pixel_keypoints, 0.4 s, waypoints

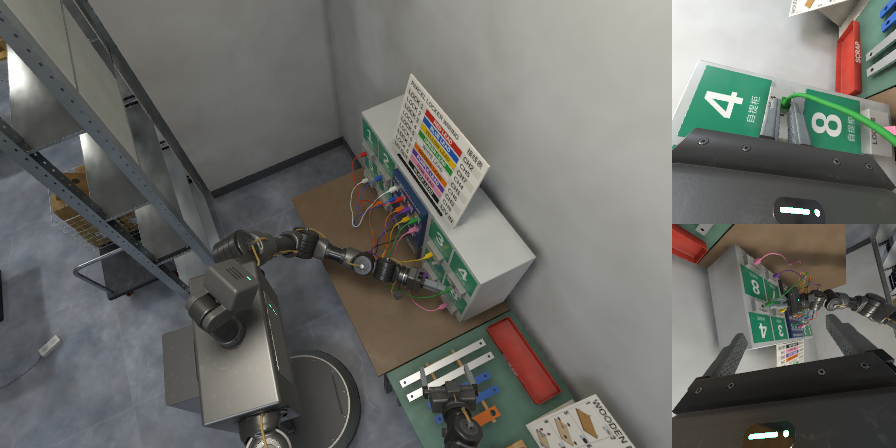R 303 411 1170, 2 -43 90, -99 8 6, 110. L 366 225 1448, 92 29 -28, 10 50 86, 12. Base. Camera 1643, -10 -49 -86

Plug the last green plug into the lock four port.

R617770500 L571579501605597498605594505 B500500500
